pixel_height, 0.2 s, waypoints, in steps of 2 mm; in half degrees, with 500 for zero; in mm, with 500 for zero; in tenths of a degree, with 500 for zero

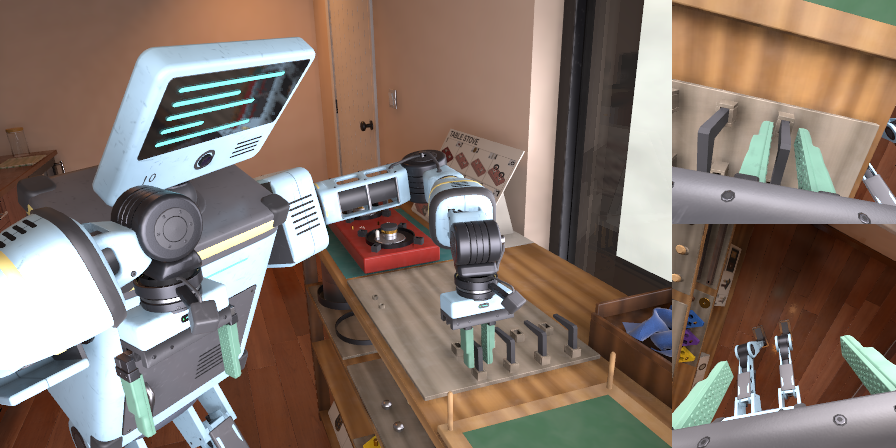R -195 370 502, 0 100 0, -63 0 -78, 110. L 203 535 771, 2 100 -7, -97 0 -25, 24. Base. Camera 1479, -3 33 94, 100 8 0

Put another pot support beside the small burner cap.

R191390555 L477357471500500500500 B500500500
